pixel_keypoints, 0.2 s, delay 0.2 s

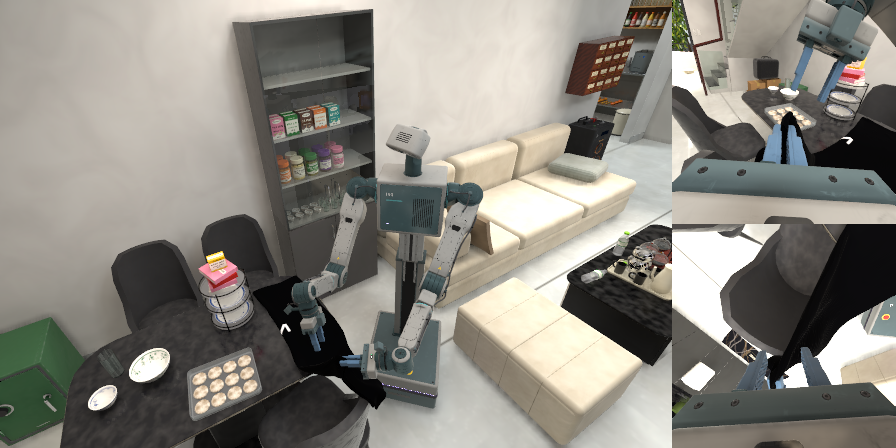R -61 439 1255, 25 94 23, 25 -29 92, 45. L 28 492 1221, -96 12 27, 16 -55 82, 6. Camera 2162, -8 -83 -55

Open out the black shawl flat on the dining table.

R478644452489695463496670466 L539702500507696504506709496
